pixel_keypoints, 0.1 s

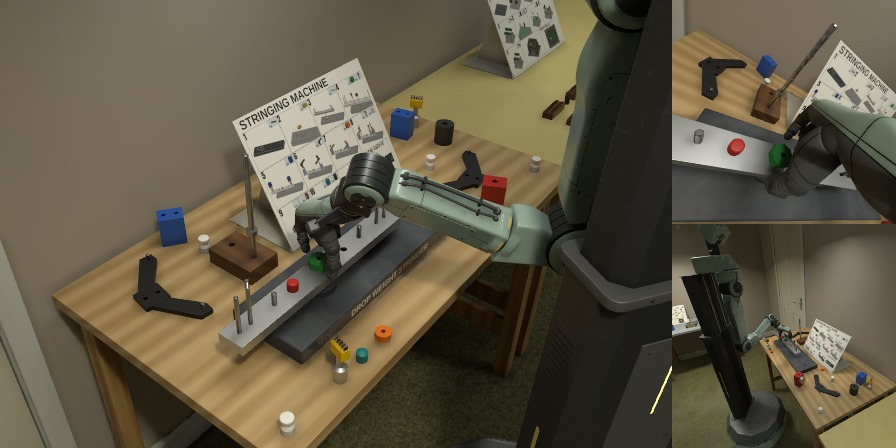R -32 63 1241, 0 81 59, -55 -49 68, 47, tips 20 12 149, 20 104 150, 8 53 90, -13 48 80. Base. Camera 895, 1 -81 -59

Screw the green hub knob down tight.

R482470501492559507472539495t500508500i500490500m500500500r500500500
